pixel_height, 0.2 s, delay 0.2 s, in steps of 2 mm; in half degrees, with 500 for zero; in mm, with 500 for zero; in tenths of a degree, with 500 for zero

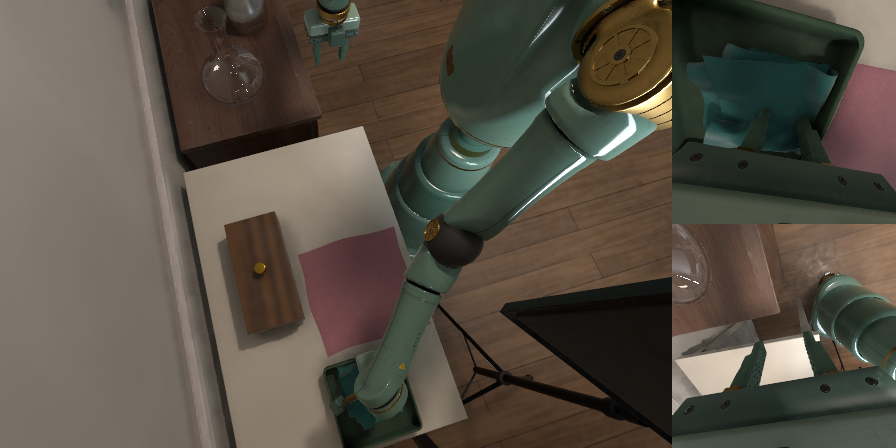R -13 723 631, -7 100 -2, 96 7 28, 50. L 81 896 -98, 0 100 0, -27 0 96, 37. Base. Camera 1738, 0 96 28, 100 0 0

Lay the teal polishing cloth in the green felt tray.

R328055508 L368374421500500500493 B500500500
